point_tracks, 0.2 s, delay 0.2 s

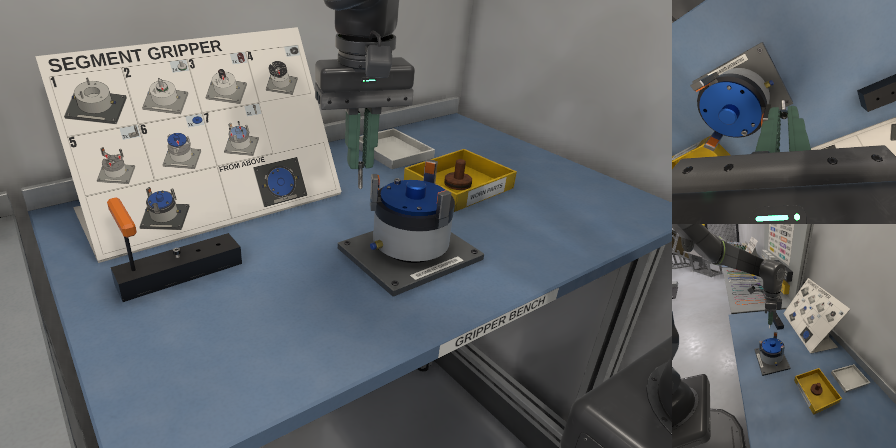R 32 -86 703, -2 86 51, -98 8 -18, 9. Base. Camera 459, 1 -86 -51
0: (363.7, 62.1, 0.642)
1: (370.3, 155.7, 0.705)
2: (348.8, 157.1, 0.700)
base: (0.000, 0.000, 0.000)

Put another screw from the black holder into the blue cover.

0: (414.6, 73.9, 0.651)
1: (412.9, 164.5, 0.716)
2: (400.6, 167.6, 0.707)
